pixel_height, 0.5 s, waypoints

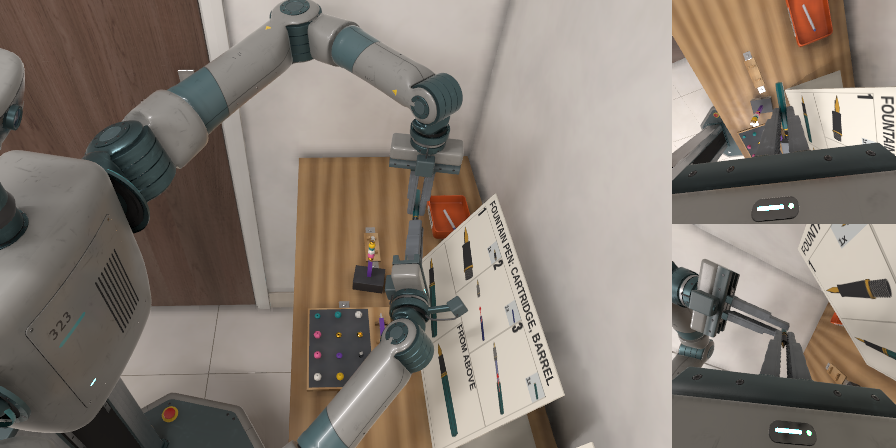R 164 752 676, 16 0 99, 27 96 -4, 9. L 171 747 733, 0 100 0, 99 0 -16, 11. Base. Camera 978, 1 74 68, 100 -1 0

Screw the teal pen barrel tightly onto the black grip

R415228226500500500491 L417206233500500500489 B500500500
